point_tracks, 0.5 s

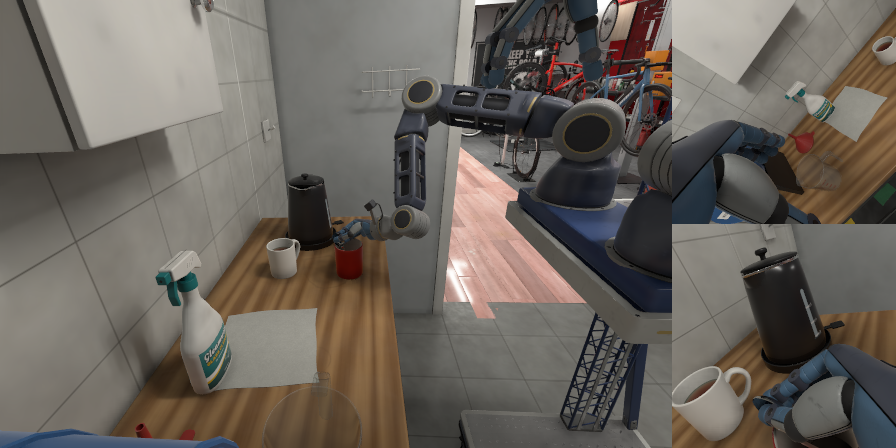R 4 38 905, -88 47 12, -5 -33 94, 0, tips 13 30 104, 18 40 105, 3 44 103, -10 41 102. L 210 -154 335, 5 91 42, 100 -1 -9, 81, tips 13 10 103, 18 -89 104, 3 -89 105, -11 -90 102. Camera 531, -5 -91 -42
0: (375.0, 216.6, 0.890)
1: (336.5, 238.3, 0.895)
2: (336.1, 235.6, 0.914)
3: (0.013, 0.030, 0.104)
4: (0.018, 0.040, 0.105)
5: (0.003, 0.044, 0.103)
6: (-0.010, 0.041, 0.102)
10: (568.5, -79.1, 0.285)
11: (592.2, 69.5, 0.330)
12: (488.6, 75.1, 0.340)
13: (0.013, 0.010, 0.103)
14: (0.018, -0.089, 0.104)
15: (0.003, -0.089, 0.105)
16: (-0.011, -0.090, 0.102)

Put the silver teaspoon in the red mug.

0: (374.9, 216.5, 0.890)
1: (336.5, 238.5, 0.892)
2: (336.0, 235.1, 0.917)
3: (0.013, 0.026, 0.104)
4: (0.018, 0.043, 0.106)
5: (0.003, 0.047, 0.103)
6: (-0.010, 0.045, 0.102)
10: (568.7, -79.3, 0.285)
11: (592.2, 69.4, 0.330)
12: (488.6, 74.9, 0.340)
